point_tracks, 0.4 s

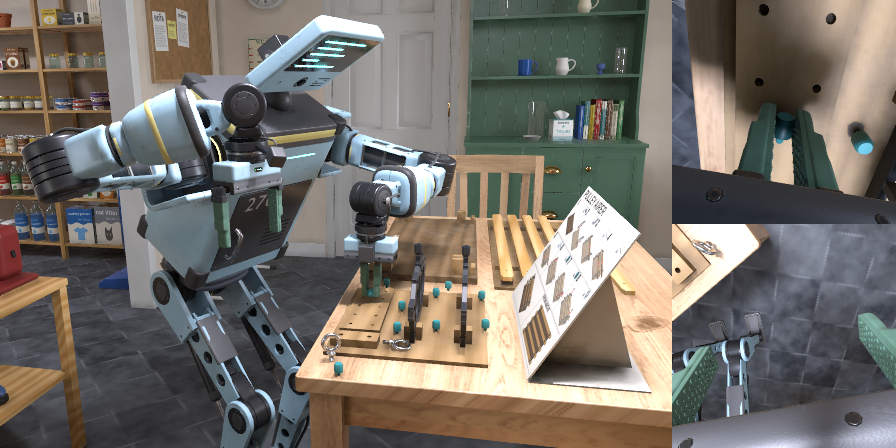R -142 13 999, 2 97 23, -59 20 -78, 110. L 78 148 1334, 2 97 23, 95 6 -32, 15. Base. Camera 1250, -2 -97 -23
0: (246.1, 159.1, 0.972)
1: (275.9, 223.2, 1.050)
2: (221.1, 239.4, 0.949)
10: (370.0, 237.1, 1.306)
11: (377.7, 290.1, 1.328)
12: (362.7, 288.6, 1.339)
base: (0.000, 0.000, 0.000)

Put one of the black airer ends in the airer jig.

0: (246.1, 159.1, 0.972)
1: (275.9, 223.2, 1.050)
2: (221.0, 239.5, 0.948)
10: (369.6, 243.4, 1.310)
11: (374.1, 295.7, 1.334)
12: (365.5, 294.9, 1.341)
